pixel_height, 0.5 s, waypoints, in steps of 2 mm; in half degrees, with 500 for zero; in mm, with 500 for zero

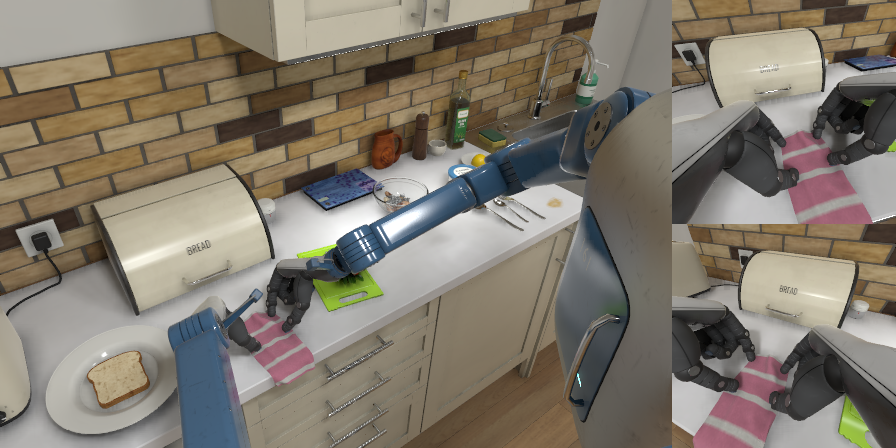R -144 834 810, -38 87 -31, -63 1 78, 22, tips 21 36 177, 21 97 178, 9 62 105, -14 57 94, -30 56 85. L -213 832 751, 38 87 31, 64 0 -77, 28, tips 21 -34 177, 20 -105 179, 9 -62 106, -14 -58 93, -30 -56 84. Camera 1765, -1 58 82, 100 2 0

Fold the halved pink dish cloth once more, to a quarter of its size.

R280317463500500499501t497499500i499501500m500500499r500500500l500500500 L248337463499501499478t502484496i504521496m500501495r500500496l501500497
